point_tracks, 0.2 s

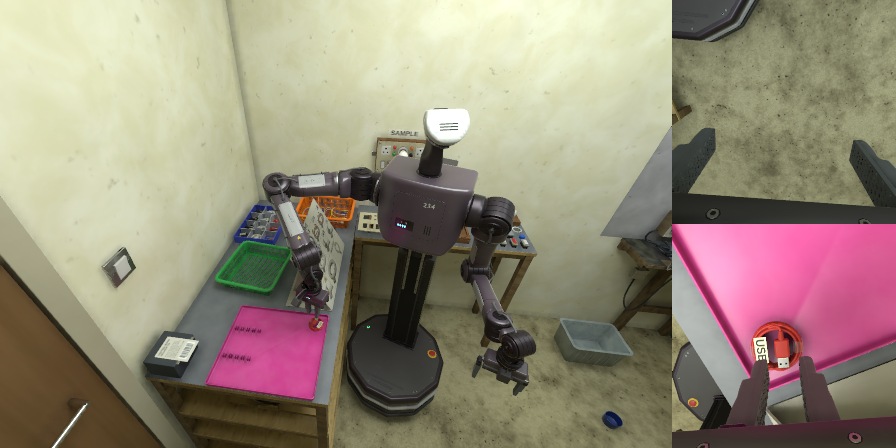R -85 327 1136, -1 80 59, -89 -27 36, 24. L 503 500 974, 0 80 59, 89 27 -37, 110. Base. Camera 1818, 0 -81 -59
0: (310.9, 289.4, 1.065)
1: (317.3, 313.6, 1.129)
2: (307.0, 309.1, 1.144)
10: (506.4, 360.4, 0.903)
11: (516.4, 390.5, 0.950)
12: (472.1, 371.6, 0.998)
base: (0.000, 0.000, 0.000)

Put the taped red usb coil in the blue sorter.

0: (311.8, 291.1, 1.070)
1: (318.3, 315.1, 1.134)
2: (308.0, 310.6, 1.150)
10: (506.3, 360.3, 0.903)
11: (516.4, 390.5, 0.950)
12: (472.1, 371.6, 0.998)
